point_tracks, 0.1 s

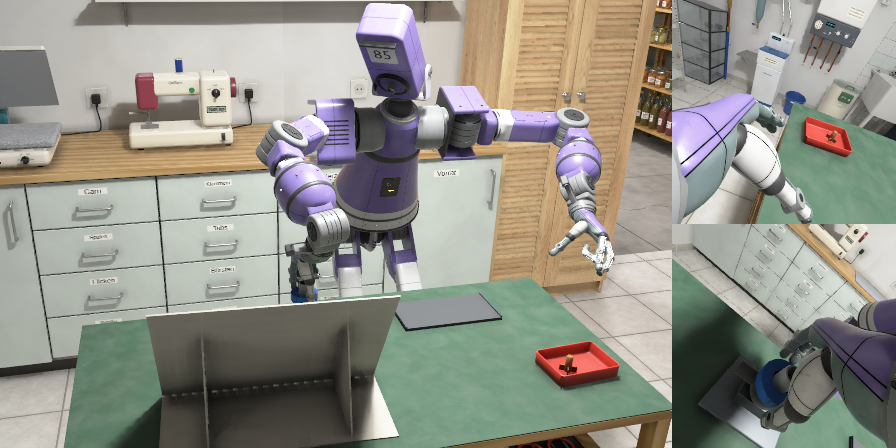R -71 152 1547, -1 92 39, -38 -36 85, 74, tips 15 2 124, 24 91 125, 7 91 126, -10 40 66. L 566 85 1639, -57 78 -25, -69 -29 66, 96, tips 15 12 123, 24 -106 124, 7 -106 126, -10 -40 66. Base. Camera 1650, 2 -92 -38
0: (302.6, 242.1, 1.500)
1: (310.6, 301.0, 1.507)
2: (296.2, 282.3, 1.587)
3: (0.015, 0.002, 0.124)
4: (0.024, 0.091, 0.125)
5: (0.007, 0.091, 0.126)
6: (-0.010, 0.040, 0.066)
10: (600.2, 219.3, 1.669)
11: (553.6, 251.2, 1.678)
12: (598.9, 267.3, 1.600)
13: (0.015, 0.012, 0.123)
14: (0.024, -0.106, 0.124)
15: (0.007, -0.106, 0.126)
16: (-0.010, -0.040, 0.066)
base: (0.000, 0.000, 0.000)

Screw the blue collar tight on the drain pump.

0: (302.5, 242.0, 1.500)
1: (318.1, 298.5, 1.518)
2: (287.4, 284.6, 1.574)
6: (-0.010, 0.040, 0.065)
10: (600.1, 219.2, 1.669)
11: (553.6, 251.1, 1.678)
12: (598.8, 267.3, 1.601)
16: (-0.010, -0.041, 0.065)
